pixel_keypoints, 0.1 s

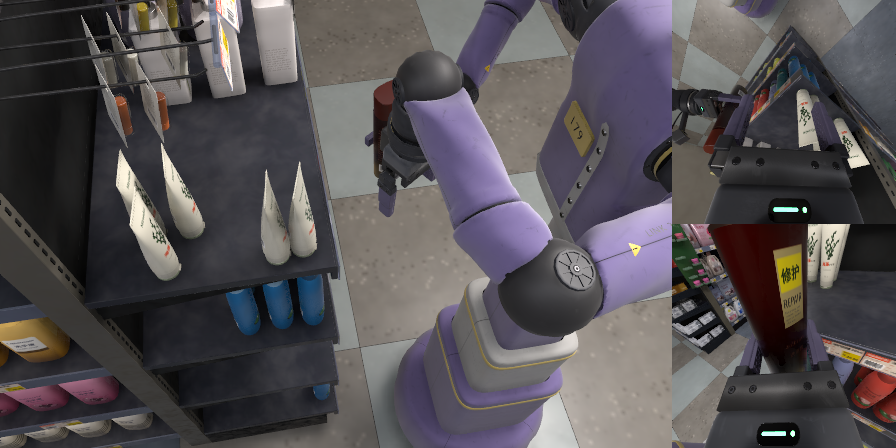R 76 -120 923, -75 57 -34, -67 -63 39, 45. L 90 -44 716, 1 52 86, -73 59 -35, 68. Camera 1863, 0 -52 -85

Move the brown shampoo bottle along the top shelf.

R590312510539370521524343515 L582350501546477500594417500
